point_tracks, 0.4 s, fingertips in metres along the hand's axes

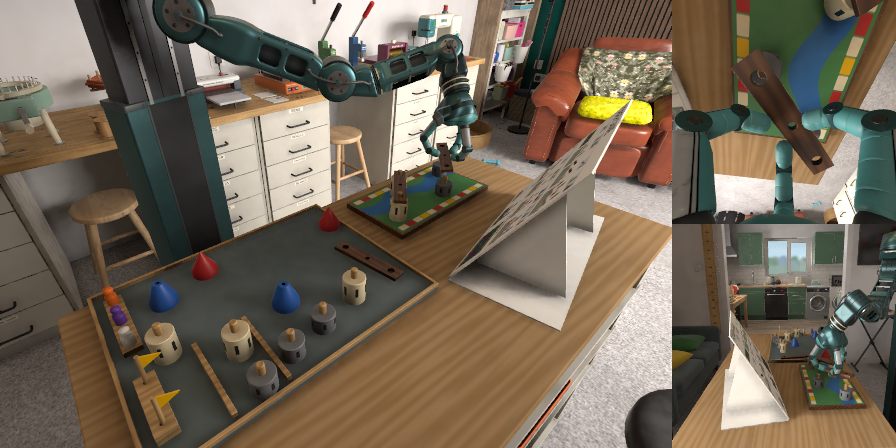R 285 -169 923, 1 83 55, -33 -52 79, 33, tips 0 -24 136, 25 14 137, -18 10 136. Base. Camera 470, -2 -83 -56
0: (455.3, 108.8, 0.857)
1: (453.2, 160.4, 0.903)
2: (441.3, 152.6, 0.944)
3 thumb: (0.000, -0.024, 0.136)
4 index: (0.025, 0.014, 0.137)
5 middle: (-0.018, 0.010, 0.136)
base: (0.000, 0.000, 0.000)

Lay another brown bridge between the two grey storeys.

0: (454.1, 115.7, 0.867)
1: (450.7, 165.1, 0.919)
2: (442.3, 159.5, 0.948)
3 thumb: (0.000, -0.023, 0.135)
4 index: (0.019, 0.011, 0.134)
5 middle: (-0.015, 0.009, 0.134)
